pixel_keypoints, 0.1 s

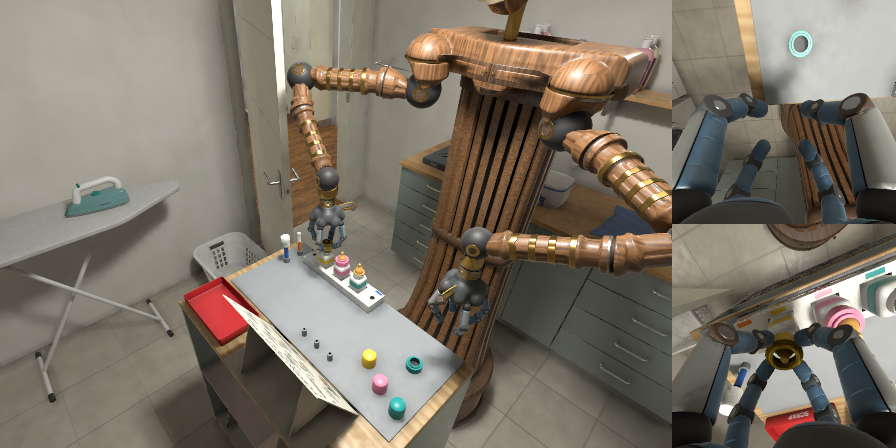R -36 73 1480, -2 82 57, -41 52 -75, 43, tips 0 -31 178, 32 0 179, 0 32 178, -31 0 179. L 355 280 1123, -2 82 57, -99 -8 8, 65, tips 0 42 179, 42 0 179, 0 -42 179, -42 0 179. Base. Camera 1058, 2 -82 -57

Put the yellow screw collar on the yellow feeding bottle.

R490491502492523498487533505t500514493i478500489m500479490r522501489 L626595500602637500634641500t500499500i500500500m500500500r501500500 B500500500
